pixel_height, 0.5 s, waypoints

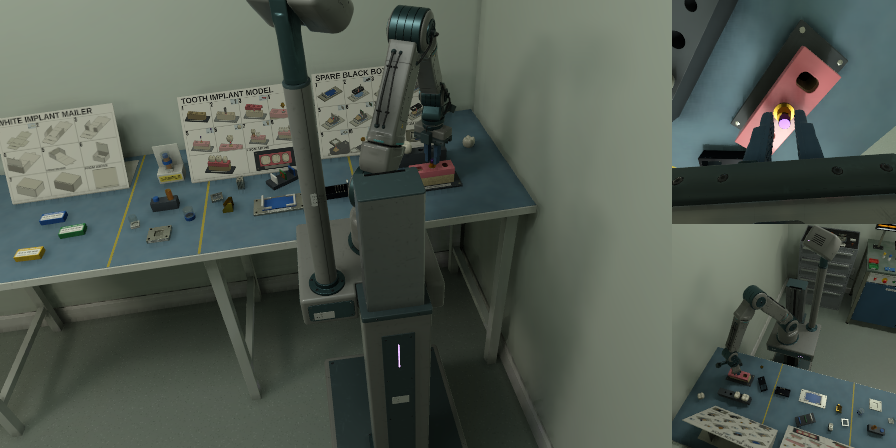R 219 935 1445, 0 100 0, 74 0 -67, 21. Base. Camera 1032, -6 63 77, 100 10 0

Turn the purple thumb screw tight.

R431158096500522500479 B500500500
